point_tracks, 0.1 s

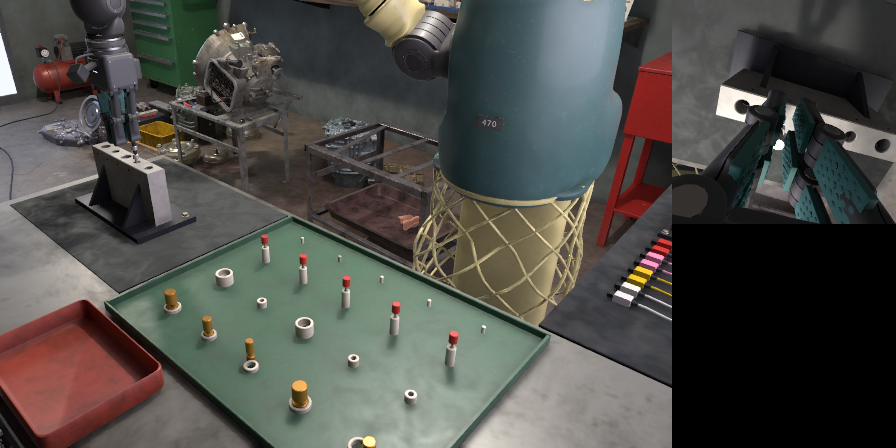R -398 -171 1020, 0 88 48, -73 -32 60, 10. Camera 522, 0 -88 -48
0: (109.7, 66.6, 0.963)
1: (126.2, 133.6, 1.012)
2: (118.2, 130.0, 1.029)

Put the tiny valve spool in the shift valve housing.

0: (110.9, 71.9, 0.968)
1: (125.9, 137.8, 1.018)
2: (120.6, 135.3, 1.030)
